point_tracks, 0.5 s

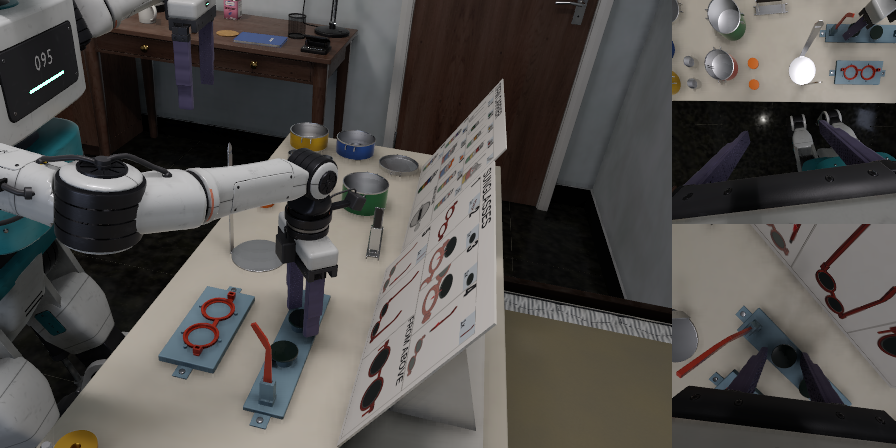R -55 149 942, -7 85 53, 42 51 -75, 61. L -255 -248 1055, -8 85 53, -7 52 -85, 128. Camera 659, 8 -85 -53
0: (305.1, 253.7, 0.879)
1: (292.7, 298.7, 0.972)
2: (311.1, 329.4, 0.911)
10: (192.9, 20.9, 0.992)
11: (184.4, 102.1, 0.992)
12: (206.8, 76.0, 1.118)

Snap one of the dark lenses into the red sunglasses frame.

0: (304.8, 253.6, 0.879)
1: (293.3, 300.1, 0.969)
2: (309.8, 327.7, 0.915)
